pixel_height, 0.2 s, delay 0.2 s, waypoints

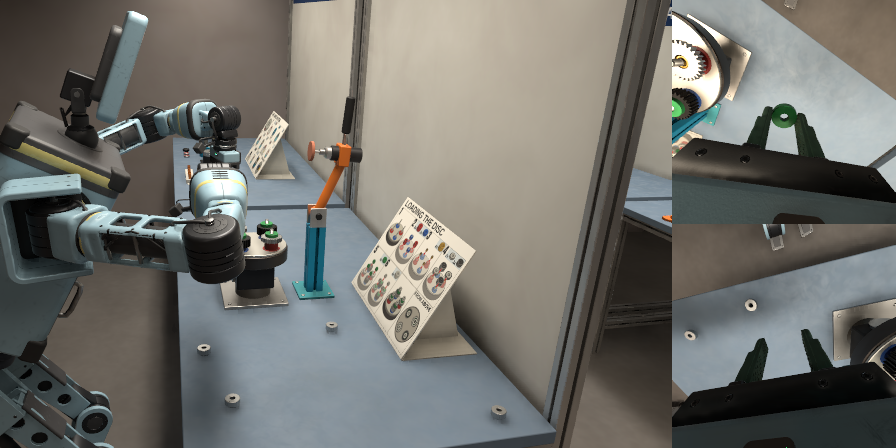R -244 540 1239, 0 100 0, -27 0 96, 48. L -298 475 1653, 0 100 0, -53 0 85, 32. Base. Camera 719, 2 32 95, 100 -6 0

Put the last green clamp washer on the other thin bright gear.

R205293139500500500500 L230196243500514500468 B500500500
